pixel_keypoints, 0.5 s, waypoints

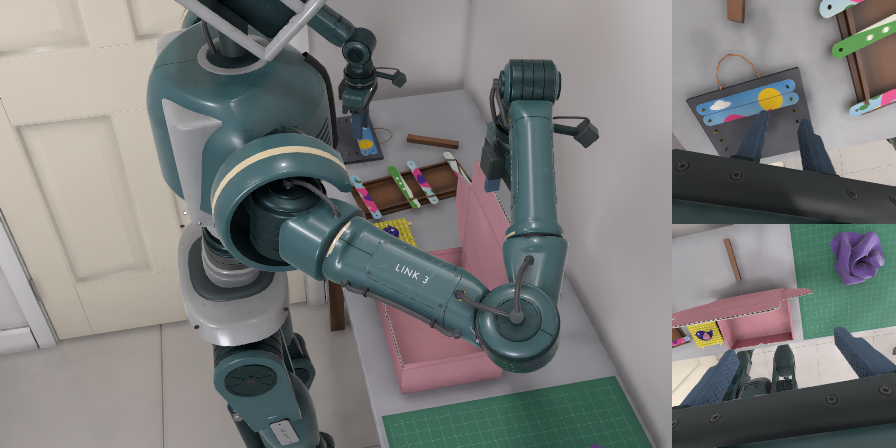R 241 -18 1095, 3 72 69, 23 67 -71, 110. L 55 -215 1759, 3 72 70, -32 67 -67, 34. Base. Camera 1141, -3 -72 -69

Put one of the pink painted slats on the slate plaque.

R681378500 L525309474529388474522366476 B500500500
